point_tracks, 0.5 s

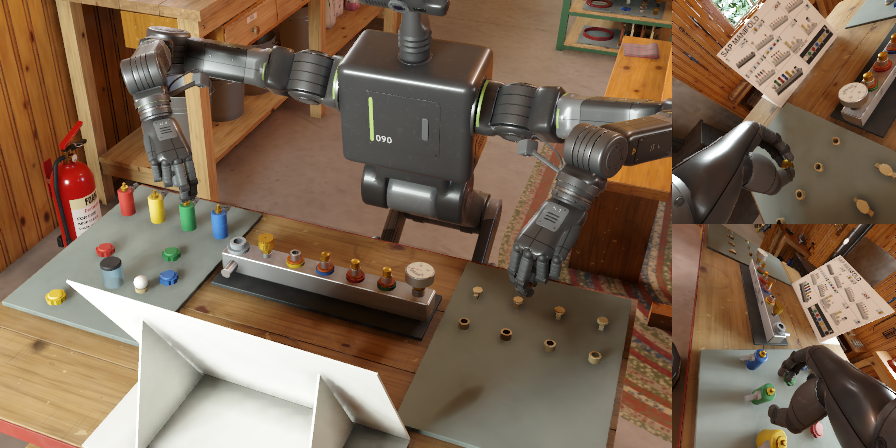R -291 -68 1536, 0 83 55, 46 49 -74, 43, tips 15 18 124, 24 75 125, 6 75 125, -10 40 66, -22 39 59. L 296 90 1250, 0 83 56, 70 -40 59, 6, tips 15 -37 124, 24 -58 125, 6 -58 126, -10 -42 56, -22 -42 51. Base. Camera 896, 0 -83 -56
0: (173.5, 130.2, 1.470)
1: (175.6, 179.7, 1.559)
2: (186.2, 194.9, 1.513)
3: (0.015, 0.018, 0.124)
4: (0.024, 0.075, 0.125)
5: (0.006, 0.075, 0.125)
6: (-0.010, 0.040, 0.066)
7: (-0.022, 0.039, 0.059)
10: (538.7, 216.0, 1.183)
11: (532.8, 277.9, 1.257)
12: (523.3, 285.2, 1.242)
13: (0.015, -0.037, 0.124)
14: (0.024, -0.058, 0.125)
15: (0.006, -0.058, 0.126)
16: (-0.010, -0.042, 0.056)
17: (-0.022, -0.042, 0.051)
base: (0.000, 0.000, 0.000)

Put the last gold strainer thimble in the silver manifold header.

0: (173.3, 130.1, 1.470)
1: (175.4, 179.6, 1.560)
2: (186.0, 194.8, 1.513)
3: (0.015, 0.017, 0.124)
7: (-0.021, 0.039, 0.059)
10: (452.8, 194.4, 1.221)
11: (450.7, 256.4, 1.294)
12: (442.8, 261.8, 1.282)
13: (0.015, -0.052, 0.119)
14: (0.023, -0.052, 0.123)
15: (0.005, -0.049, 0.122)
16: (-0.010, -0.044, 0.055)
17: (-0.021, -0.042, 0.051)
